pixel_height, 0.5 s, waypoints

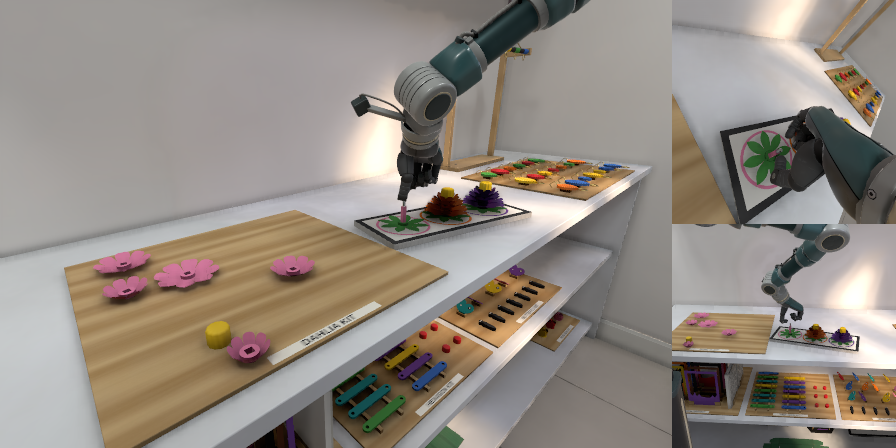R 132 192 659, -10 99 3, 33 1 95, 17, tips 17 24 107, 17 70 107, 6 44 75, -10 40 66, -21 39 59. Base. Camera 261, -1 35 94, 100 2 0

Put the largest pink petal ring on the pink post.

R313209078500466503499t500499500m500500500r500501499l500500500 B500500500
